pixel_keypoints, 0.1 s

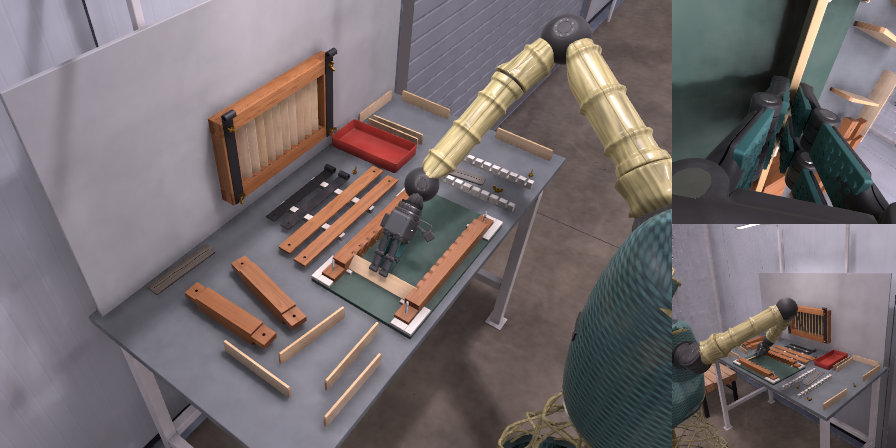R 115 110 1468, -43 90 8, -43 -13 -89, 5. Base. Camera 1127, 0 -72 -69

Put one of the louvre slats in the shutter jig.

R565501500547565505541564496 B500500500
